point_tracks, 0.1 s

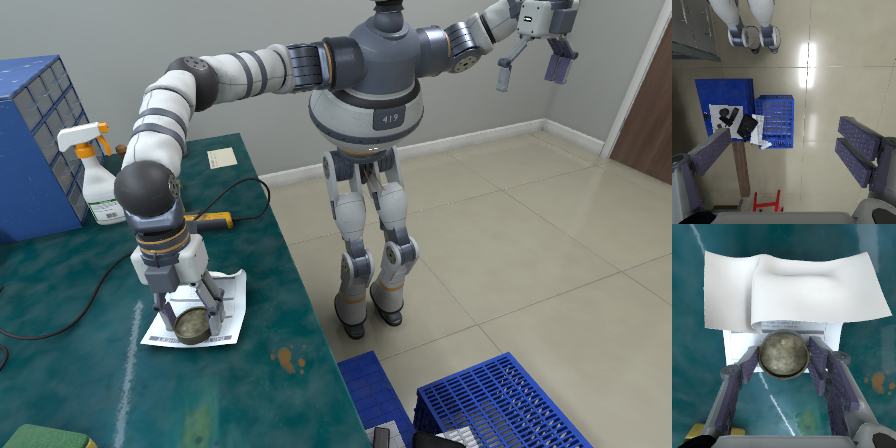R -224 150 576, 4 84 55, 100 -4 0, 61. L 381 -273 724, 4 81 59, 94 -24 26, 120. Camera 480, -4 -81 -59
0: (171.0, 258.4, 0.510)
1: (167.0, 319.1, 0.576)
2: (218.2, 316.9, 0.576)
10: (545.6, 16.2, 0.653)
11: (555.0, 80.5, 0.742)
12: (498.5, 90.3, 0.705)

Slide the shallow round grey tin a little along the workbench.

0: (172.0, 261.5, 0.512)
1: (161.8, 321.9, 0.578)
2: (224.9, 319.2, 0.578)
10: (545.7, 16.2, 0.653)
11: (555.1, 80.5, 0.742)
12: (498.6, 90.2, 0.706)
